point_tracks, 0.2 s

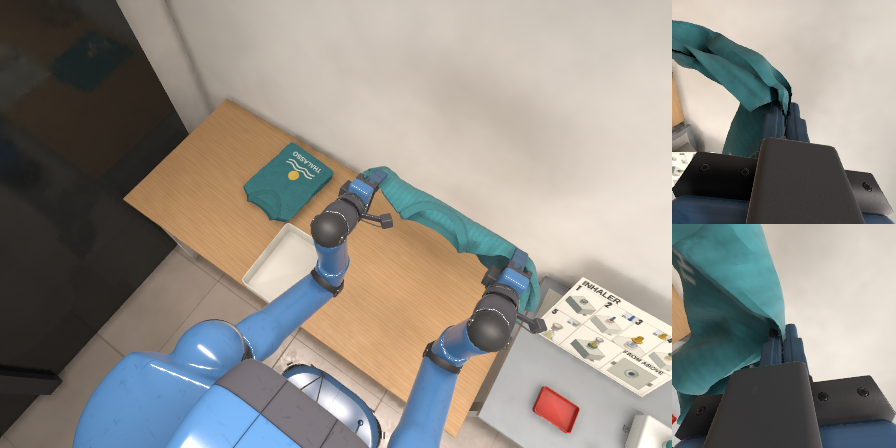R 402 74 871, 54 -56 63, 19 -65 -74, 7. L 105 -113 957, 54 -56 63, 19 -65 -74, 7. Base. Camera 2388, 0 -42 -91
0: (502.5, 293.0, 0.795)
1: (514.1, 260.1, 0.881)
2: (520.5, 253.0, 0.861)
10: (353.3, 202.6, 0.882)
11: (380.0, 172.4, 0.948)
12: (377.0, 180.5, 0.967)
base: (0.000, 0.000, 0.000)

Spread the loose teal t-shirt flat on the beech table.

0: (502.4, 292.9, 0.795)
1: (514.2, 259.9, 0.880)
2: (520.4, 253.1, 0.861)
10: (353.1, 202.6, 0.882)
11: (379.7, 172.5, 0.948)
12: (376.8, 180.3, 0.967)
